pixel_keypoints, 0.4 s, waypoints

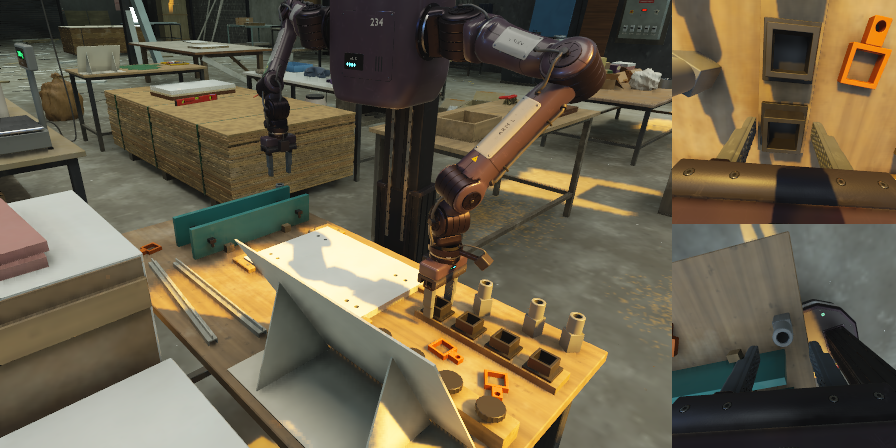R -190 -179 1580, -1 91 41, 82 -23 52, 56. L 225 179 1027, -1 91 42, -74 28 -62, 62. Base. Camera 625, 1 -91 -42

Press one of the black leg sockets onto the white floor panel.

R442367500 L607546500598621518604615482 B500500500
